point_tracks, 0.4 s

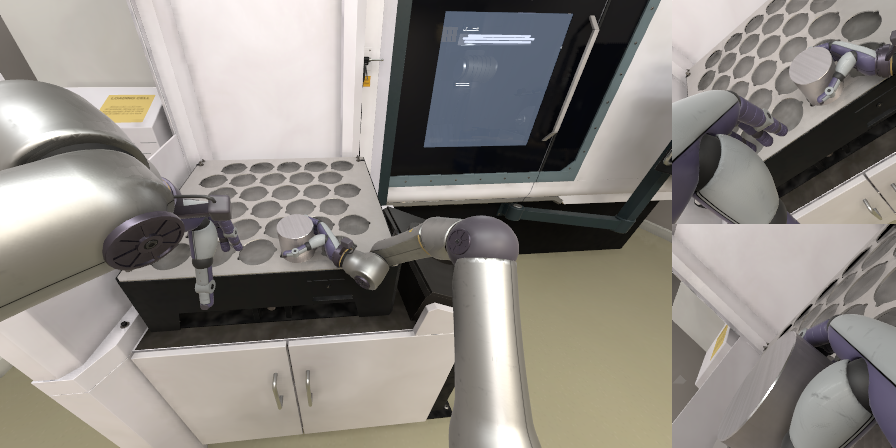R -131 29 683, -100 0 2, 2 -68 73, 105, tips 18 -23 130, 27 101 137, 6 97 137, -16 98 134. L -188 71 385, 0 85 53, 10 53 -84, 106, tips 17 12 136, 28 -115 137, 5 -116 138, -18 -116 134. Camera 1466, 0 -85 -53
0: (331.2, 233.0, 0.680)
1: (285.8, 249.6, 0.637)
2: (292.7, 218.4, 0.729)
3: (0.018, -0.023, 0.130)
4: (0.027, 0.101, 0.137)
5: (0.006, 0.097, 0.137)
6: (-0.016, 0.098, 0.134)
10: (196.5, 200.7, 0.322)
11: (205.4, 297.7, 0.332)
12: (230.0, 243.7, 0.438)
13: (0.017, 0.012, 0.136)
14: (0.028, -0.115, 0.137)
15: (0.005, -0.116, 0.138)
16: (-0.018, -0.116, 0.134)

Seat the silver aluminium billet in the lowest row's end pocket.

0: (330.8, 234.4, 0.676)
1: (286.6, 245.0, 0.649)
2: (290.9, 225.0, 0.708)
3: (0.017, 0.011, 0.137)
4: (0.025, 0.077, 0.137)
5: (0.005, 0.085, 0.137)
6: (-0.016, 0.094, 0.134)
10: (196.2, 200.7, 0.321)
11: (205.3, 297.9, 0.332)
12: (229.9, 243.8, 0.438)
